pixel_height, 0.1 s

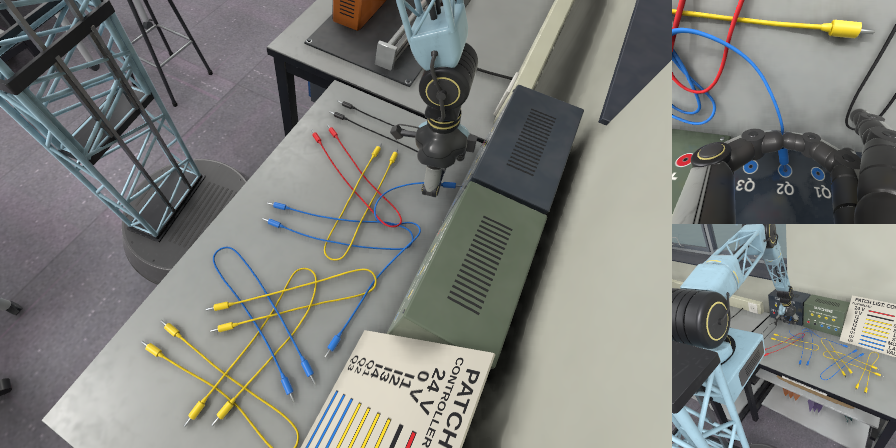R 249 668 463, 19 98 -8, 40 0 92, 0, tips 0 -12 159, 30 95 176, 0 6 161, -30 95 176. Camera 712, 2 89 46, 100 -3 0

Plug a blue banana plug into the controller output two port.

R438181043500500500501t500515490i500500500m500477483r500500500
